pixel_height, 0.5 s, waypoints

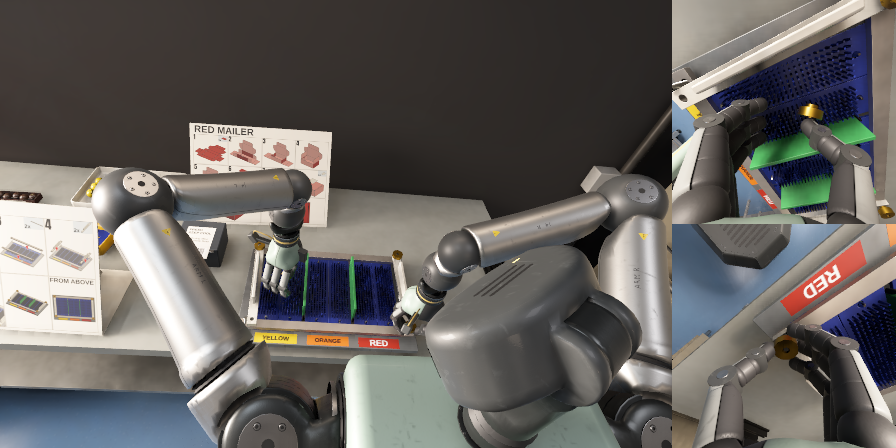R 267 762 479, 1 100 9, -85 -4 53, 23, tips 0 -19 145, 23 12 145, 0 22 147, -23 12 145. L -47 751 583, 0 100 -1, 42 1 91, 40, tips 0 29 145, 23 -27 147, 0 -28 146, -23 -28 146. Base. Camera 806, 7 68 73, 99 -11 0

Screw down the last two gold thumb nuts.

R411325045500500500485t500508498i500500500m500487496r500499500 L281272070500500500501t500500500i500500500m500500500r500500500 B500500500
